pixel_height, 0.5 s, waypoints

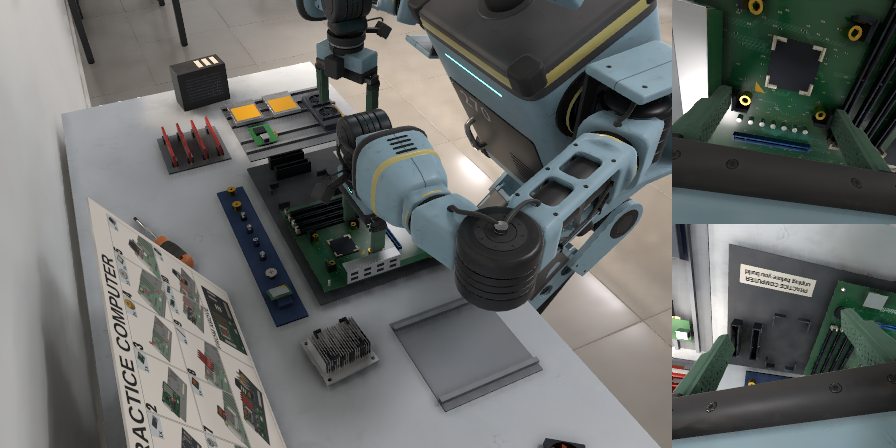R 11 564 982, 0 100 0, 75 0 -66, 110. L 35 687 747, 0 100 0, -40 -1 92, 102. Base. Camera 732, -1 66 75, 100 2 0

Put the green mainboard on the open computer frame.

L362227057500500500500 B500500500
